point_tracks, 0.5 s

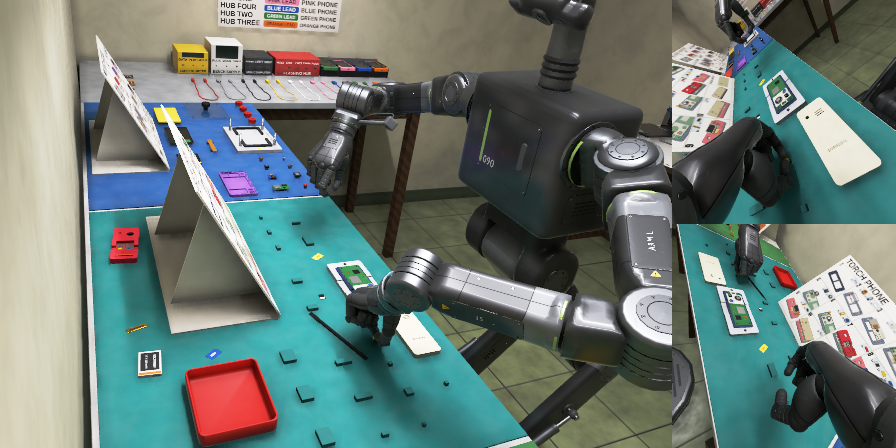R -15 -68 1262, -12 87 47, -45 37 -81, 11, tips 17 28 107, 17 66 108, 6 43 74, -10 40 66, -21 39 59. L 67 200 976, -12 88 46, 38 47 -80, 0, tips 17 -36 107, 19 -53 108, 6 -44 69, -10 -41 61, -21 -40 55. Base. Camera 634, 12 -88 -47
0: (334.9, 143.4, 1.206)
1: (331.7, 191.0, 1.275)
2: (325.4, 195.5, 1.250)
3: (0.017, 0.028, 0.107)
4: (0.017, 0.066, 0.108)
5: (0.006, 0.043, 0.074)
6: (-0.010, 0.040, 0.066)
7: (-0.021, 0.039, 0.059)
10: (383.7, 280.2, 0.920)
11: (375.5, 340.7, 0.968)
12: (370.5, 333.4, 0.984)
13: (0.017, -0.036, 0.107)
14: (0.019, -0.053, 0.108)
15: (0.006, -0.044, 0.069)
16: (-0.010, -0.041, 0.061)
17: (-0.021, -0.040, 0.055)
base: (0.000, 0.000, 0.000)

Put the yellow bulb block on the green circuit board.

0: (335.0, 143.3, 1.206)
1: (331.7, 191.0, 1.275)
2: (325.5, 195.4, 1.250)
6: (-0.010, 0.040, 0.065)
10: (384.9, 271.2, 0.919)
11: (376.6, 332.2, 0.967)
12: (371.6, 325.0, 0.983)
13: (0.018, -0.038, 0.105)
14: (0.020, -0.051, 0.107)
16: (-0.010, -0.041, 0.062)
